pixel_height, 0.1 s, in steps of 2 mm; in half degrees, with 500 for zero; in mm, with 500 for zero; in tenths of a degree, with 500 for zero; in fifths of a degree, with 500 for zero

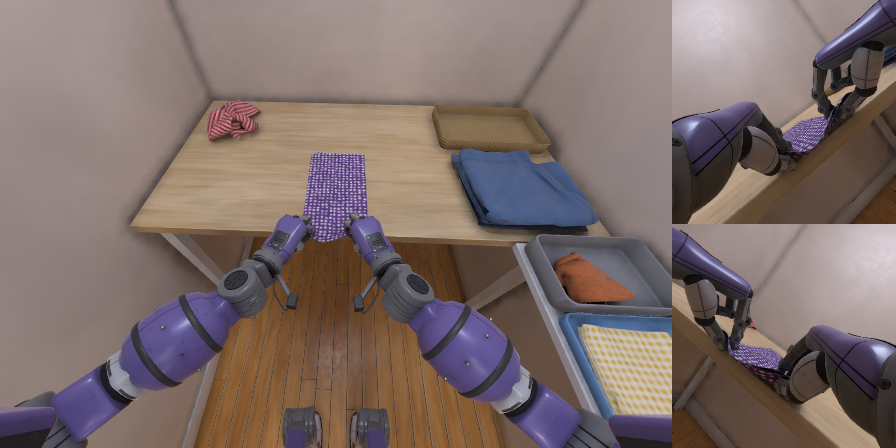R 38 495 328, -23 76 61, -26 -65 71, 0, tips 16 43 122, 23 57 124, 6 57 124, -10 43 56. L -69 499 333, 26 76 60, -30 65 -69, 0, tips 16 -38 126, 25 -50 126, 8 -52 127, -10 -43 55. Base. Head 0 54. Camera 1317, 0 81 58, 100 0 0

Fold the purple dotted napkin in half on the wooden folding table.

R351223419498500500500t501509496i499495498m500495498r500499501 L307223418497499500500t500477491i497510496m498511494r500500500 B500500500
